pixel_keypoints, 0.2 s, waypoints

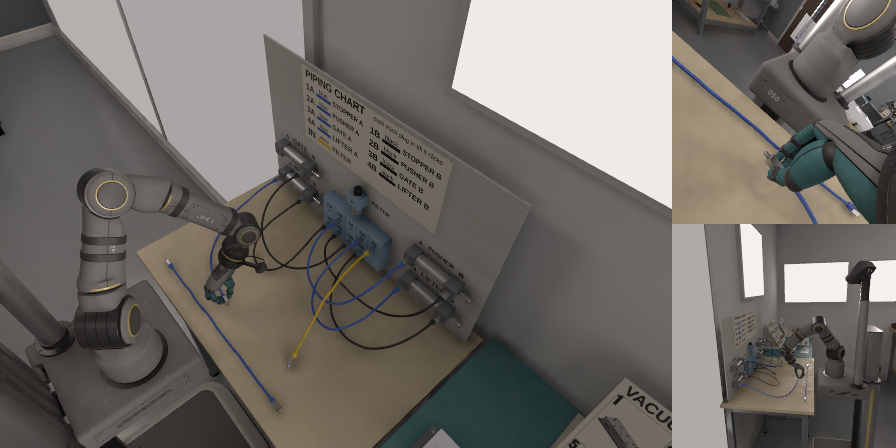R -287 190 1176, 4 66 75, -82 44 -35, 8, tips 13 29 104, 16 50 106, 3 49 105. Base. Camera 1058, 1 -66 -75

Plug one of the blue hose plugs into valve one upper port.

R380565490394604489387610490t503523490i501485494m501493497 B500500500
